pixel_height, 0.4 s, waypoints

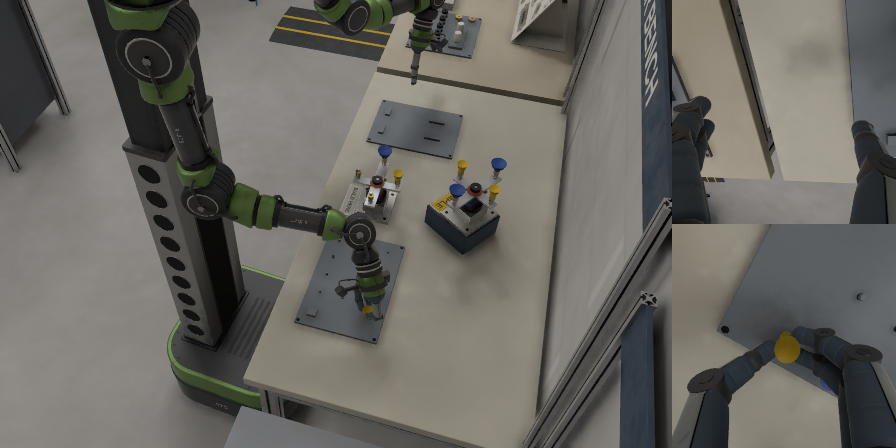R 88 1334 857, 0 100 0, -40 0 92, 12, tips 0 -14 144, 12 16 146, -12 15 146. L 297 1254 1741, 22 96 17, -55 27 -79, 126, tips 0 75 146, 12 -74 146, -12 -74 146. Base. Camera 1374, 1 76 65, 100 -1 0

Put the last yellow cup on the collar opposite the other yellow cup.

R368272110500488500488t500515494i500486495m500486495 L427064128487466508500t500500500i500500500m500500500 B500500501
